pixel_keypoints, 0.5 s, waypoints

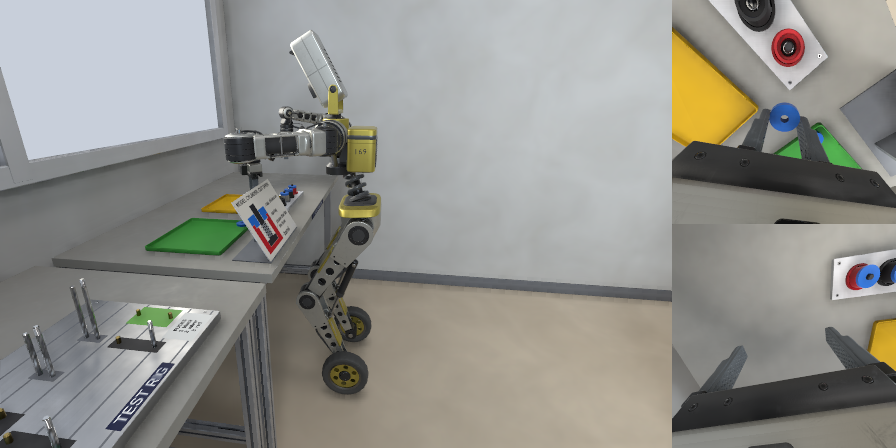R -248 -358 1796, 0 94 34, -5 34 -94, 110. L -320 -121 1359, 0 94 34, 45 30 -84, 39. Base. Camera 449, 0 -94 -34

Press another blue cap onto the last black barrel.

R451360500 L434402558436446568435445545
